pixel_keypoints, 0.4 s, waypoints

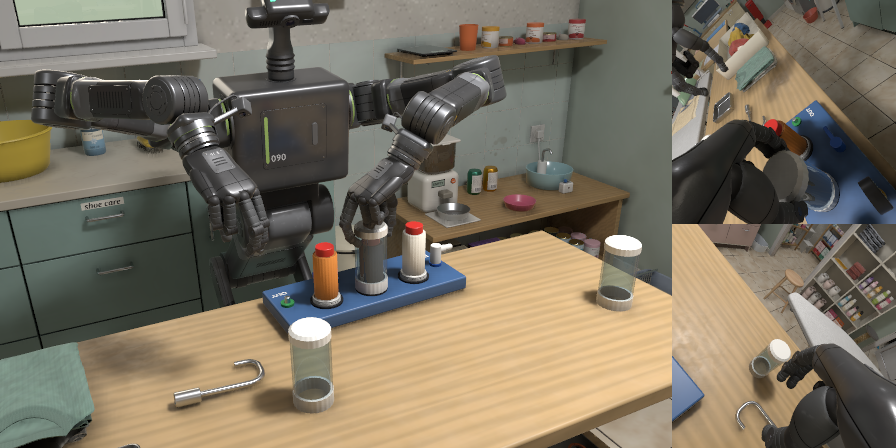R -140 23 910, 3 92 39, 70 26 -67, 51, tips 15 13 124, 24 80 126, 6 80 125, -10 40 66, -21 39 60. L 60 18 1084, 3 92 39, 91 -19 38, 49, tips 17 -13 124, 23 -78 125, 5 -77 125, -10 -43 56, -22 -42 51. Camera 576, -3 -92 -39

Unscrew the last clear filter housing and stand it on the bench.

R395409502390517500418536503t500501500i500499500m500500500r500500501l500499500 L532417501545509500520520503t503464491i498518496m500516495r500501500l500500500
